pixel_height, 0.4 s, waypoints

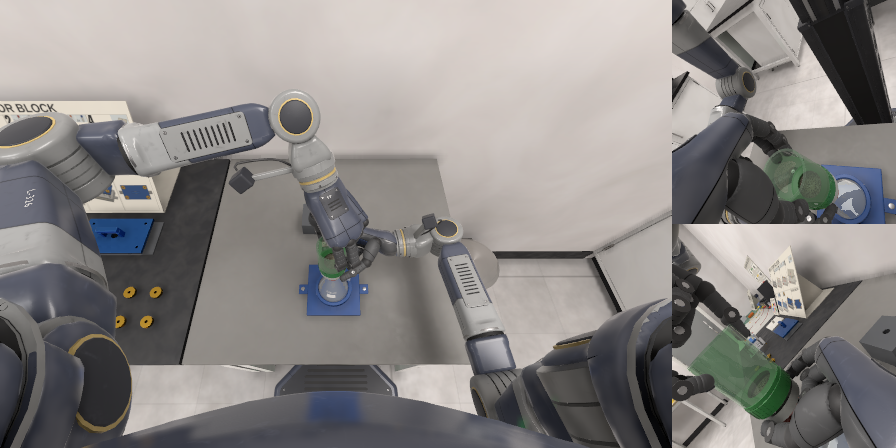R -2 551 219, -73 16 -66, -67 0 74, 30, tips 16 16 124, 14 78 125, 6 44 63, -10 41 57, -21 41 52. L -5 466 214, 1 100 -1, -56 1 83, 48, tips 16 -13 125, 23 -76 125, 6 -75 125, -11 -43 56, -22 -42 51. Base. Head 0 60. Camera 705, 0 87 50, 100 0 0

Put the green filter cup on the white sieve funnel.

R334264153500500500485t502533491i504469492m500500500r500501499l500501499 L332250237500587501485t502467493i499516497m500515496r500500500l501500501 B500500500
